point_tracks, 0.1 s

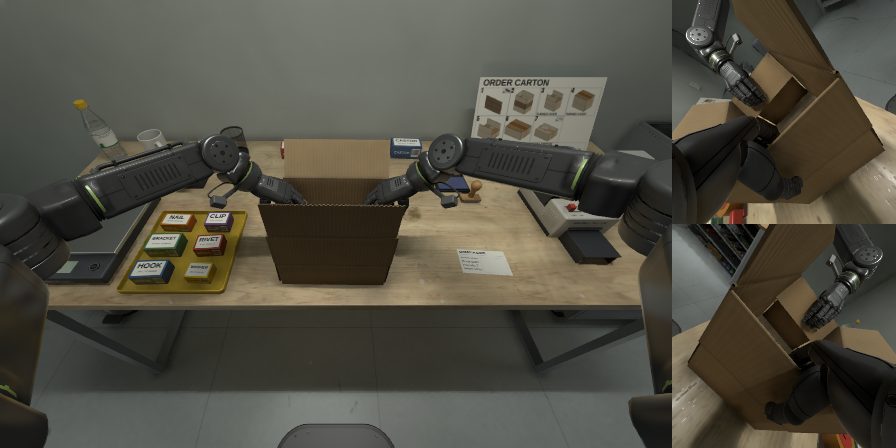R 121 -20 634, 0 57 82, -100 0 0, 53, tips 13 15 104, 18 82 106, 3 79 105, -10 77 102, -23 78 91. L -127 -19 630, 0 57 82, -100 0 0, 51, tips 13 -16 104, 17 -80 107, 3 -80 105, -10 -80 102, -23 -79 90. Base. Head 0 49. Camera 1483, 0 -66 -75
0: (394.8, 179.5, 0.535)
1: (400.6, 214.6, 0.634)
2: (370.1, 214.6, 0.634)
3: (0.013, 0.015, 0.104)
4: (0.018, 0.082, 0.106)
5: (0.003, 0.079, 0.105)
6: (-0.010, 0.077, 0.102)
7: (-0.023, 0.078, 0.091)
10: (271.3, 179.5, 0.531)
11: (266.7, 214.9, 0.631)
12: (296.4, 214.8, 0.630)
13: (0.013, -0.016, 0.104)
14: (0.017, -0.080, 0.107)
15: (0.003, -0.080, 0.105)
16: (-0.010, -0.080, 0.102)
17: (-0.023, -0.079, 0.090)
base: (0.000, 0.000, 0.000)
head: (0.000, 0.849)

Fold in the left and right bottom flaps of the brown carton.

0: (394.5, 180.4, 0.537)
1: (399.0, 215.3, 0.636)
2: (371.6, 215.3, 0.636)
3: (0.013, 0.019, 0.104)
4: (0.018, 0.079, 0.106)
5: (0.003, 0.075, 0.105)
7: (-0.023, 0.076, 0.092)
10: (271.8, 180.8, 0.534)
11: (268.1, 215.7, 0.633)
12: (295.5, 215.7, 0.633)
13: (0.013, -0.018, 0.104)
14: (0.017, -0.079, 0.107)
15: (0.003, -0.077, 0.105)
16: (-0.010, -0.079, 0.102)
17: (-0.023, -0.077, 0.091)
head: (-0.002, 0.849)
